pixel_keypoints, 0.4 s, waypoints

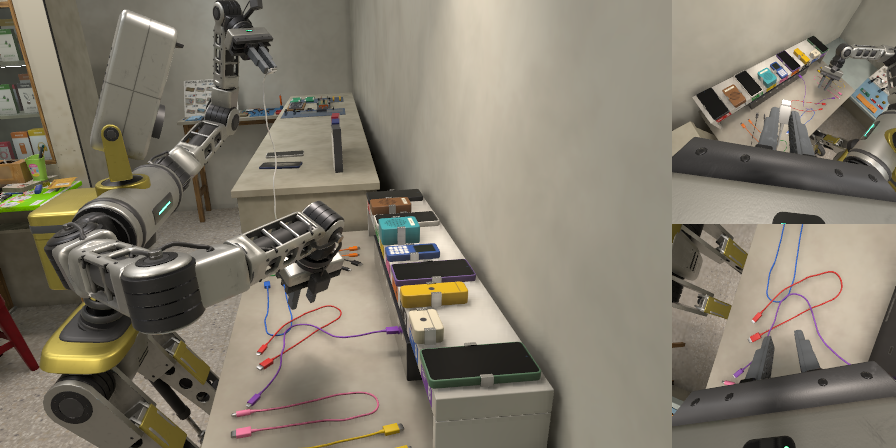R -66 144 942, -20 69 70, 84 -25 48, 30. L -170 -393 1222, 56 78 -29, -73 30 -61, 15. Base. Camera 610, -6 -93 -37

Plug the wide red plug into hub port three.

R473545516447621489461602505 L408218500428265504435264496 B500500500
